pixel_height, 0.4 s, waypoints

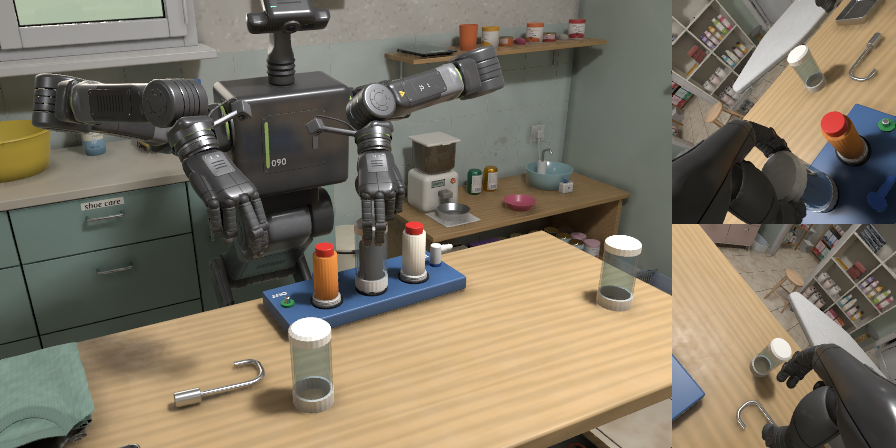R -153 373 830, 0 100 0, 70 0 -72, 50, tips 15 14 124, 24 79 126, 6 80 125, -10 40 66, -21 39 59. L 46 433 992, -1 100 0, -8 0 100, 49, tips 15 -13 124, 24 -77 125, 6 -78 125, -10 -43 56, -22 -42 51. Camera 576, -1 39 92, 100 3 0

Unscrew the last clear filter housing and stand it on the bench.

R239241203499501500499t500500500i500500500m500500500r500500501l500500499 L369231143501450500486t503465491i498519496m500519494r500501500l501500500
